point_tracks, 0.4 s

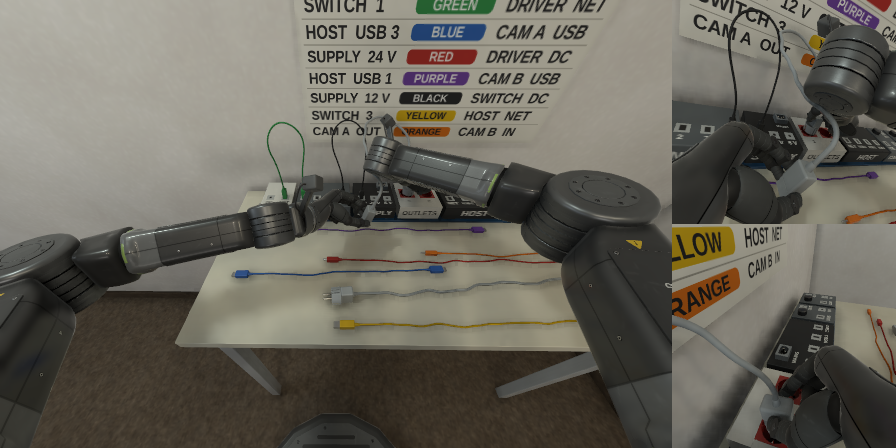R 217 -121 647, 8 17 98, 100 -4 -7, 8, tips 15 30 124, 16 61 126, 6 45 63, -10 43 56, -22 42 50. L 64 -16 517, 86 35 38, 1 73 -68, 19, tips 16 -29 124, 24 -64 125, 7 -63 125, -10 -43 56, -22 -42 51. Base. Head 0 35. Camera 465, 0 -71 -70
0: (422.8, 163.3, 0.529)
1: (405.1, 181.4, 0.648)
2: (415.0, 180.9, 0.646)
3: (0.015, 0.030, 0.124)
4: (0.016, 0.061, 0.126)
5: (0.006, 0.045, 0.063)
6: (-0.010, 0.043, 0.056)
7: (-0.022, 0.042, 0.050)
10: (316.7, 195.6, 0.470)
11: (363.7, 222.3, 0.503)
12: (362.1, 210.2, 0.530)
13: (0.016, -0.029, 0.124)
14: (0.024, -0.064, 0.125)
15: (0.007, -0.063, 0.125)
16: (-0.010, -0.043, 0.056)
17: (-0.022, -0.042, 0.051)
base: (0.000, 0.000, 0.000)
head: (0.002, 0.611)

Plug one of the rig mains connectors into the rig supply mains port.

0: (422.4, 165.1, 0.530)
1: (406.4, 181.4, 0.649)
2: (413.5, 181.1, 0.648)
3: (0.018, 0.052, 0.117)
4: (0.020, 0.038, 0.117)
6: (-0.011, 0.043, 0.055)
10: (316.6, 195.7, 0.471)
11: (363.2, 220.0, 0.509)
12: (362.3, 212.4, 0.525)
13: (0.020, -0.052, 0.116)
14: (0.022, -0.053, 0.121)
15: (0.006, -0.052, 0.120)
